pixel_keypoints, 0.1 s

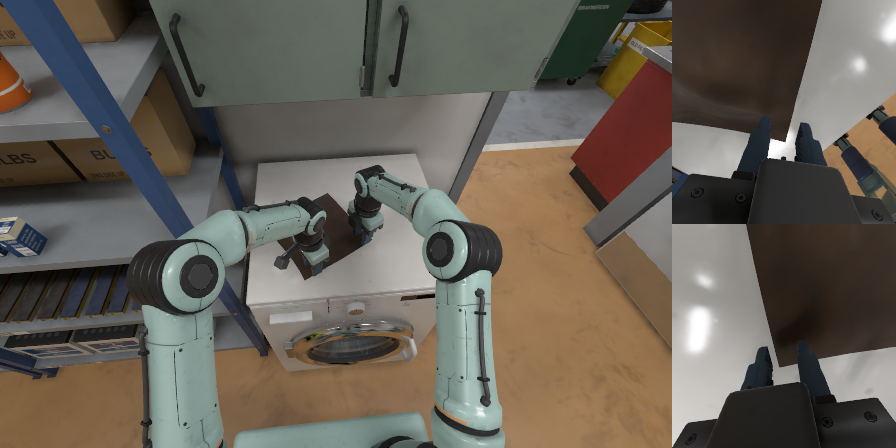R 75 34 889, -3 59 81, -58 -67 47, 30. L -62 112 828, 0 58 82, 58 67 -47, 30. Camera 767, 0 -60 -80

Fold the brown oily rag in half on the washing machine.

R529485519530531517519514517 L474532522
